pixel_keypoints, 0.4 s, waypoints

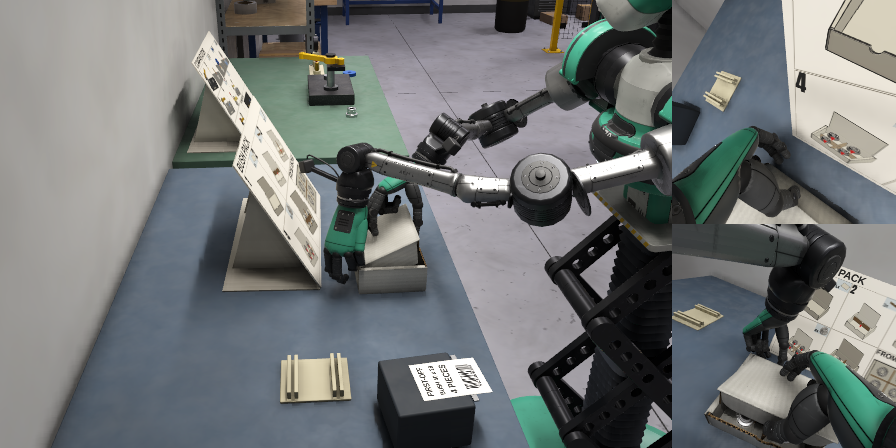R 118 10 1326, -3 99 14, -100 -2 -7, 66, tips 16 7 125, 24 88 125, 7 88 125, -10 40 66, -21 39 59. L 20 77 1304, 19 62 76, 39 -76 53, 39, tips 16 -20 124, 23 -74 125, 6 -74 125, -10 -41 65, -21 -39 59. Base. Camera 717, -1 -89 -47

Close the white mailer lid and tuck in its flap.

R561419501575509501539507501t499507499i500499500m500500500r500499500l500500500 L498501500516539501503577499t491504500i500500500m500499500r500500500l500500500 B500500500
